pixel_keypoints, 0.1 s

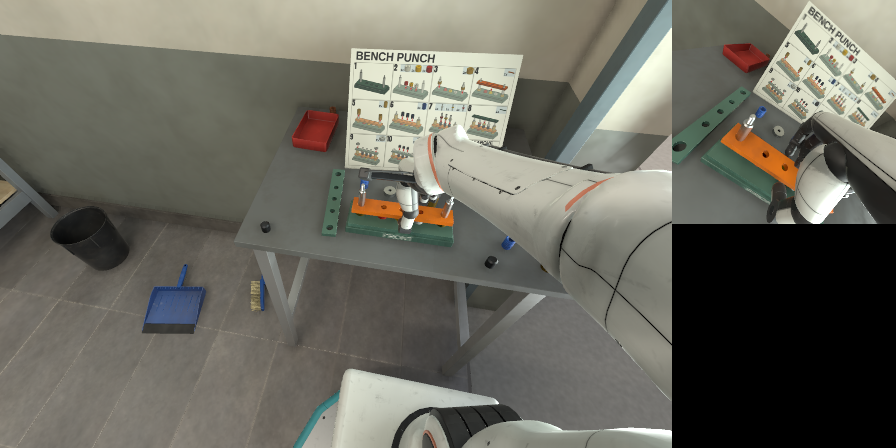R 156 -25 730, -1 65 76, 17 -74 64, 32, tips 22 30 158, 23 103 160, 9 62 105, -14 57 94, -30 56 84. Base. Camera 597, 0 -63 -78

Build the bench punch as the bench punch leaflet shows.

R576418487566488492566468486t500500500i500500500m500500499r500500500l500500500 B500500500
